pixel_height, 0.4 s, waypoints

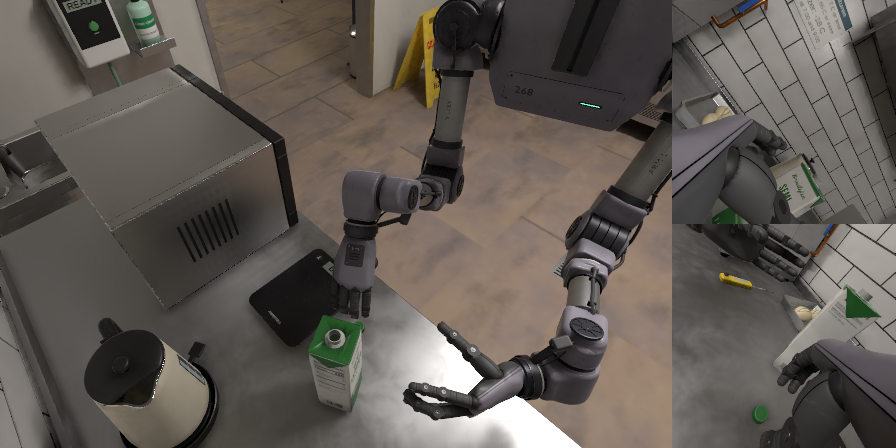R 21 715 443, 0 100 0, -20 0 -98, 54, tips 15 13 125, 24 81 126, 5 81 126, -14 80 122, -35 81 110. L 115 608 262, -85 -14 51, 51 0 86, 96, tips 15 12 123, 26 -102 125, 5 -106 126, -16 -106 122, -40 -102 103. Base. Camera 812, -4 74 67, 100 5 0

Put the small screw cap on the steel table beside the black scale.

R368272141500500499502t500499500i500501500m500500500r500503500l499501500 L429359204500500500500t500500500i501497499m500500500r500500500l500500500 B500500500
